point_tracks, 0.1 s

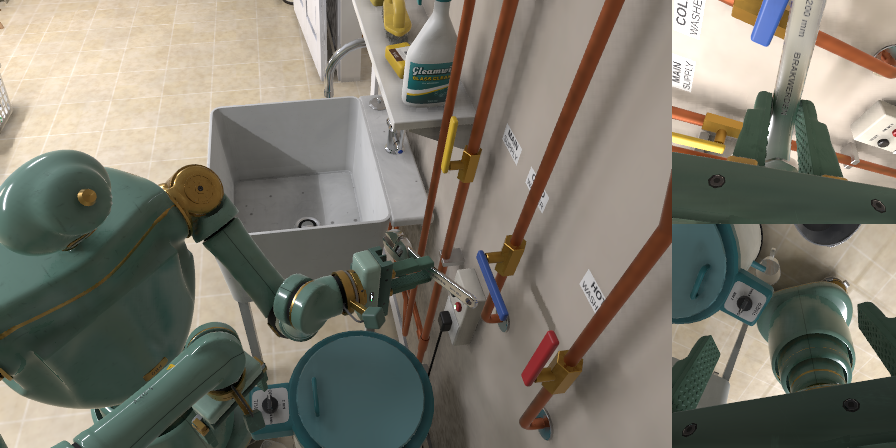R -169 321 873, 0 66 75, -61 60 -52, 110. L 144 75 834, 92 -21 32, -2 80 59, 20. Camera 1219, -1 -66 -75
0: (224.6, 380.5, 0.782)
1: (262.4, 381.3, 0.906)
2: (208.3, 441.3, 0.839)
10: (356.1, 287.7, 0.795)
11: (421.3, 278.2, 0.846)
12: (424.3, 259.7, 0.822)

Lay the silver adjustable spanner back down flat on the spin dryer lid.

0: (224.4, 380.4, 0.782)
1: (262.3, 381.3, 0.906)
2: (208.2, 441.2, 0.839)
10: (355.0, 292.9, 0.830)
11: (415.5, 289.0, 0.885)
12: (418.6, 280.1, 0.874)
